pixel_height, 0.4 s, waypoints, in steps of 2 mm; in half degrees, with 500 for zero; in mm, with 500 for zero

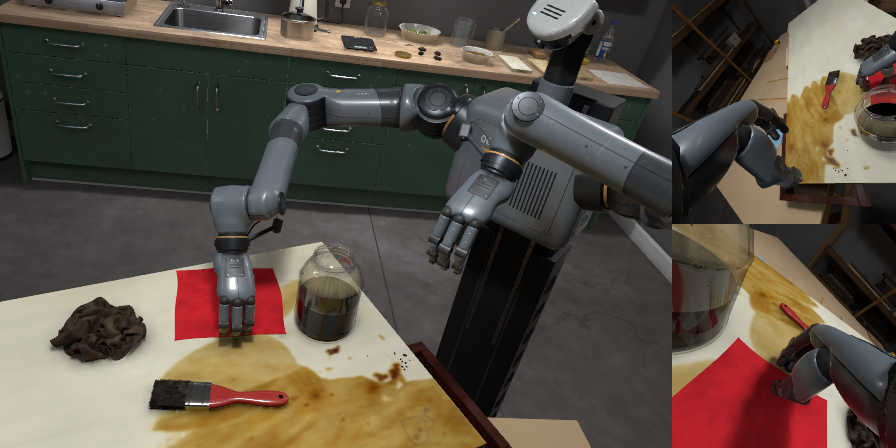R -78 752 808, 0 100 -1, 22 -1 -98, 22, tips 17 27 123, 25 66 125, 6 66 124, -14 66 121. L 257 496 752, 0 100 1, 62 -1 79, 58, tips 17 -10 124, 27 -84 125, 6 -84 125, -16 -84 121. Camera 1684, 7 53 84, 99 -14 0

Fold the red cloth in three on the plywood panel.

R238324462t500501500i500499499m500499500r500500500 L450248594500500500499t500500500i500500500m500500500r500501500
